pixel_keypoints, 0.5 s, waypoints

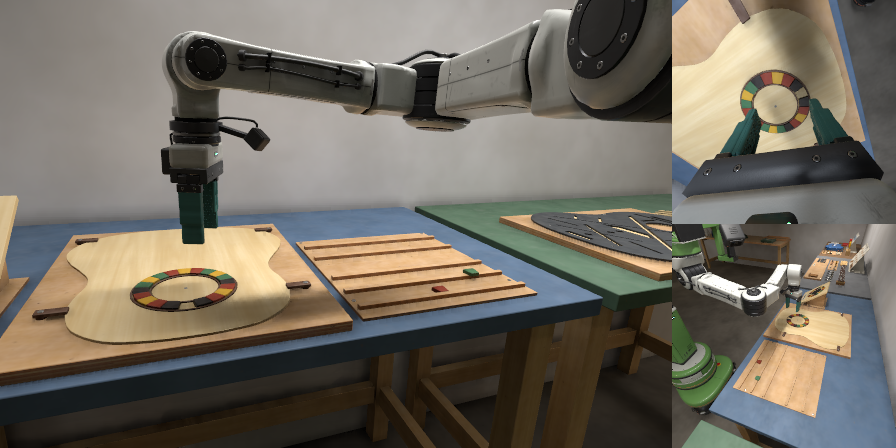R -197 5 621, -4 96 27, 3 27 -96, 69. Base. Camera 295, 4 -96 -27

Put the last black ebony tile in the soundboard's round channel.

R372363520383473535364501499 B500500500
